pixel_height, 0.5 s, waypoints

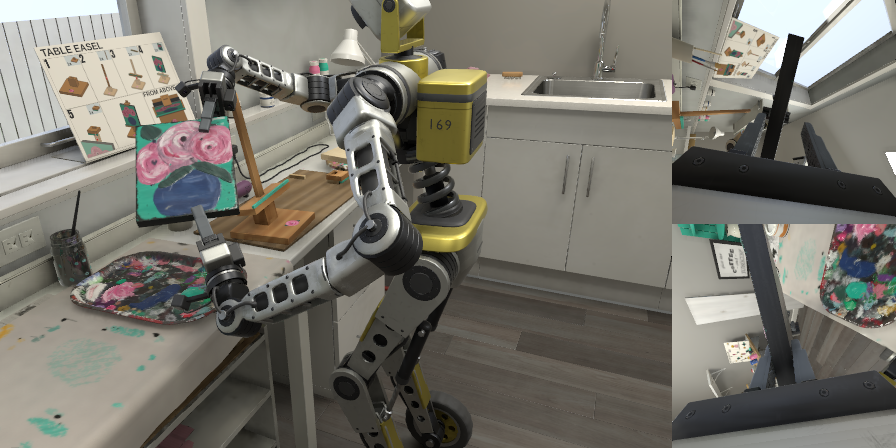R -281 274 1127, -10 56 -82, -8 82 57, 21. L -264 394 937, -40 -53 74, 6 -83 -56, 50. Base. Camera 617, -2 40 92, 100 4 0

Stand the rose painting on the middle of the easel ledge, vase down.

R219116358523474531479 L201256182502502503500 B500500500
